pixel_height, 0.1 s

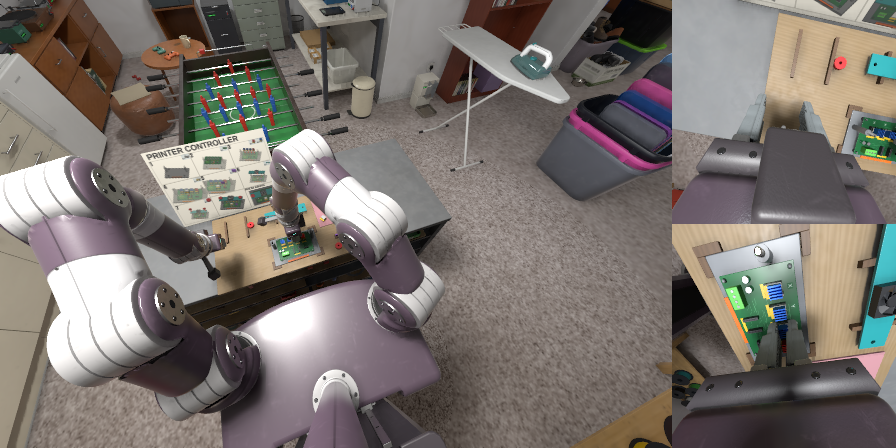R -152 749 387, -1 100 1, -33 -1 95, 14. L -404 676 315, -23 87 42, 93 8 36, 49. Base. Camera 808, 0 86 51, 100 0 0

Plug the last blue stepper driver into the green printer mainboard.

R294236058500500500486 L213245132500500500500 B500500500
